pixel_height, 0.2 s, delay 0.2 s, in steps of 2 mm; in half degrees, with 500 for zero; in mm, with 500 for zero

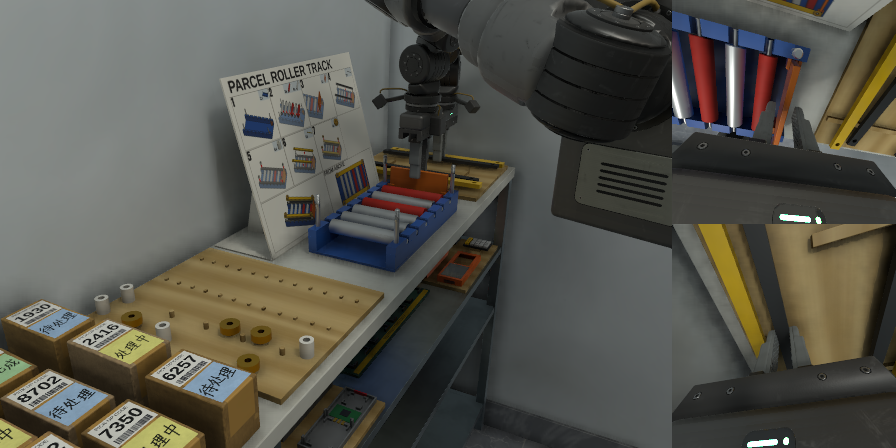R 257 398 1414, 1 100 0, -49 1 -87, 17. L 164 345 1118, -1 100 0, 49 0 87, 24. Camera 1247, 0 38 92, 100 0 0

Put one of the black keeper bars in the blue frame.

R426146444500546500491 L406148478503500498500
